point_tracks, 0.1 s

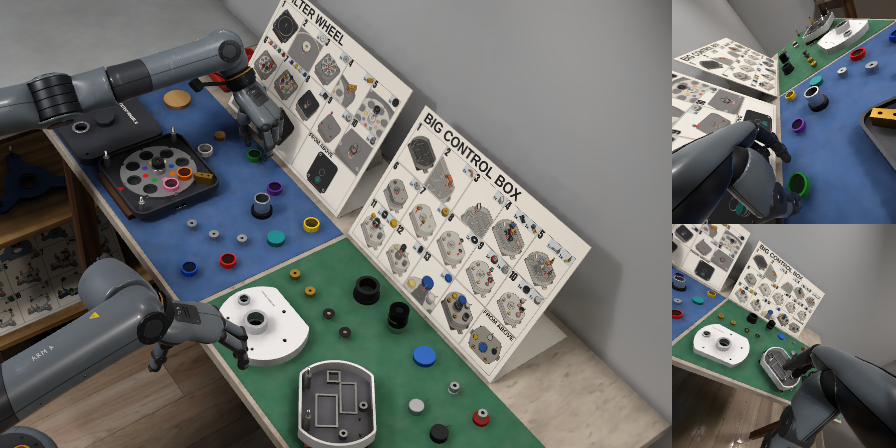R -203 189 1348, -8 70 71, 93 -19 30, 96, tips 17 -13 122, 29 106 123, 6 107 125, -18 107 121. L -162 -161 1943, -5 69 72, -79 -47 39, 25, tips 16 -18 123, 26 -74 125, 6 -44 75, -13 -40 67. Base. Camera 2180, 8 -70 -71
0: (192.8, 300.8, 1.263)
1: (155.4, 363.1, 1.331)
2: (233.7, 344.2, 1.365)
3: (0.017, -0.013, 0.122)
4: (0.029, 0.106, 0.123)
5: (0.006, 0.107, 0.125)
6: (-0.018, 0.107, 0.121)
10: (257.3, 100.7, 1.857)
11: (249.6, 141.4, 1.952)
12: (265.8, 150.6, 1.935)
13: (0.016, -0.018, 0.123)
14: (0.026, -0.074, 0.125)
15: (0.006, -0.044, 0.075)
16: (-0.013, -0.040, 0.067)
base: (0.000, 0.000, 0.000)

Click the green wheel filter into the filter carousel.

0: (192.5, 299.6, 1.263)
1: (155.3, 362.0, 1.331)
2: (233.5, 343.1, 1.365)
10: (253.3, 100.4, 1.873)
11: (244.3, 141.1, 1.966)
12: (260.8, 150.0, 1.950)
base: (0.000, 0.000, 0.001)
